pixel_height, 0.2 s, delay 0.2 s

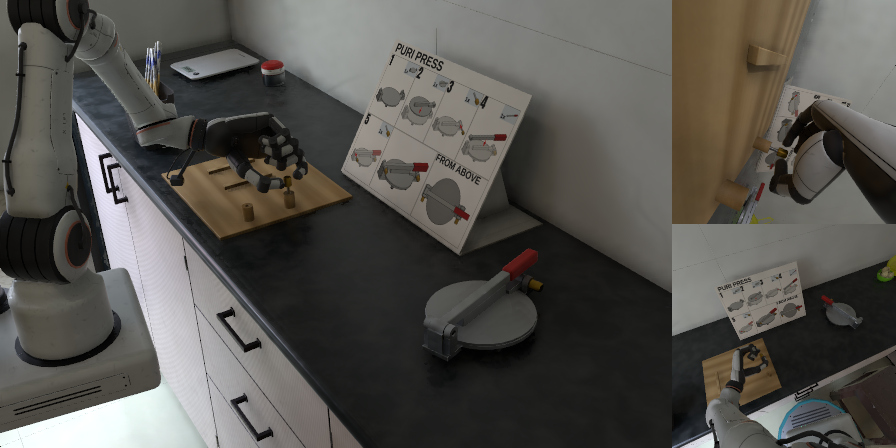R -130 732 1486, 68 34 -65, 69 0 72, 14, tips 25 42 154, 25 91 157, 9 62 105, -14 57 94, -30 55 85. Base. Camera 798, -3 49 87, 100 6 0

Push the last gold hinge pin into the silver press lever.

R292182063500500500497t500502500i500497500m500499500r500500500l500500500 B500500500
